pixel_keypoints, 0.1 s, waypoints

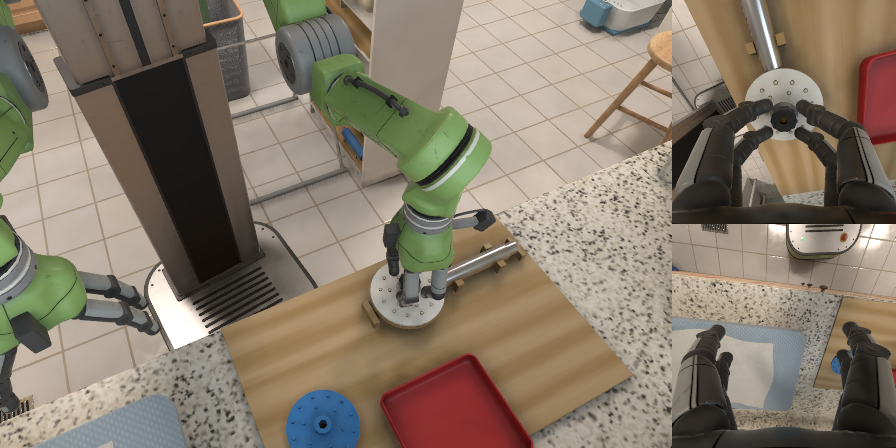R -274 132 510, -1 60 80, 83 -44 34, 126, tips 18 -74 147, 18 74 147, -18 74 147, -18 -74 147. L 107 80 689, -1 60 80, 17 79 -59, 25, tips 18 20 147, 18 -20 147, -18 -21 146, -18 21 146. Camera 1531, 1 -60 -80

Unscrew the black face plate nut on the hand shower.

R185602501i500500500m500500500r500500500 L586508501576600503569564499t500498500i500502500m500502500r500500500
